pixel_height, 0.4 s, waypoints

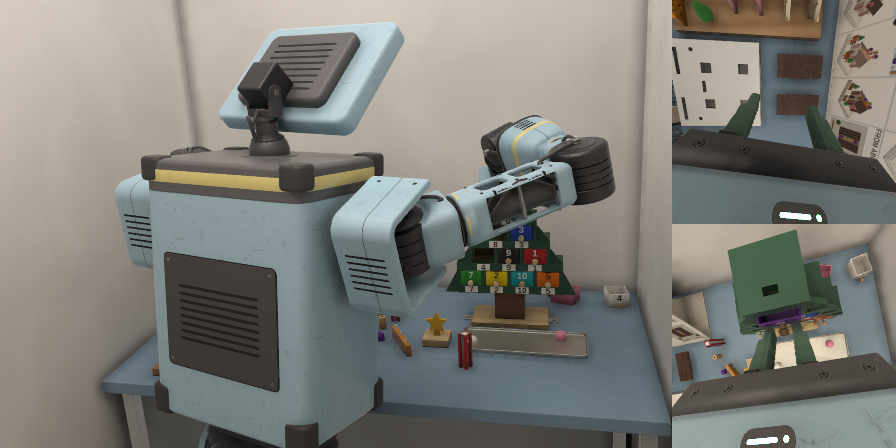R 352 471 1588, 14 85 51, 96 0 -27, 22. L -141 573 1633, -28 95 14, 45 0 89, 62. Base. Camera 765, -2 28 96, 100 8 0

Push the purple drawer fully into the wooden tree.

R507209294 L296262192 B500500500
